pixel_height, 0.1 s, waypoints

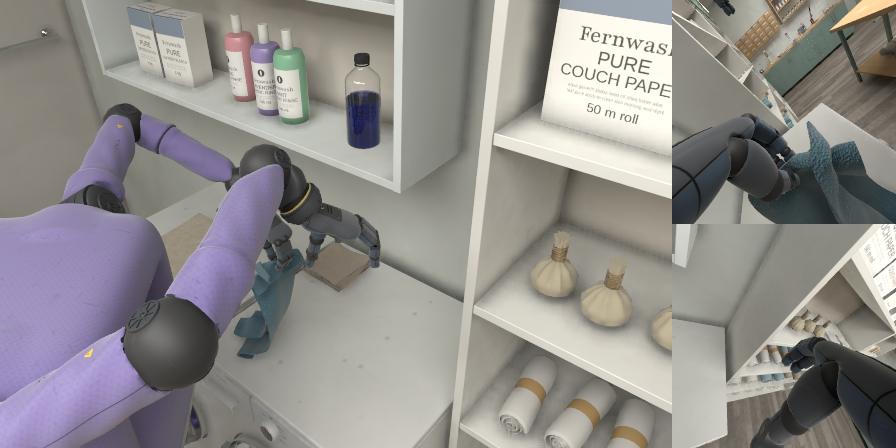R -20 552 701, 0 100 0, 100 0 4, 83, tips 17 -11 104, 26 92 107, 7 92 107. L -172 805 1019, 9 99 -9, -75 13 65, 5, tips 16 -26 106, 26 -46 107, 7 -46 108. Camera 1062, -3 57 82, 100 5 0

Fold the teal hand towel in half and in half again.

R341258510500500500500 L273251277500500500496t505464483i500523485m500515492
